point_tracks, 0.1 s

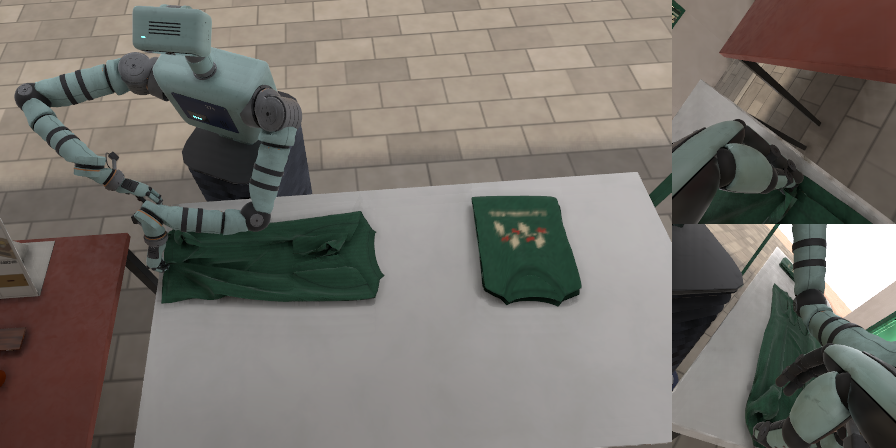R -567 -67 1391, 13 51 85, 96 17 -24, 40, tips 13 13 104, 18 65 105, 4 65 106. L -535 126 1405, 7 34 94, 19 -93 32, 0, tips 11 -41 104, 18 -39 104, 2 -38 106. Base. Camera 1284, -4 -50 -87
0: (130.7, 178.0, 1.289)
1: (142.3, 199.7, 1.398)
2: (159.1, 202.7, 1.384)
3: (0.013, 0.013, 0.104)
4: (0.018, 0.065, 0.105)
5: (0.004, 0.065, 0.106)
10: (144.7, 252.8, 1.293)
11: (163.6, 260.6, 1.409)
12: (161.6, 266.7, 1.402)
13: (0.011, -0.041, 0.104)
14: (0.018, -0.039, 0.104)
15: (0.002, -0.038, 0.106)
base: (0.000, 0.000, 0.000)

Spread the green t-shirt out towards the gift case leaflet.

3: (0.012, 0.013, 0.104)
4: (0.018, 0.066, 0.105)
5: (0.003, 0.065, 0.106)
10: (144.7, 252.9, 1.293)
11: (164.0, 259.5, 1.410)
12: (161.3, 267.8, 1.401)
13: (0.013, -0.025, 0.105)
14: (0.018, -0.057, 0.106)
15: (0.002, -0.059, 0.108)
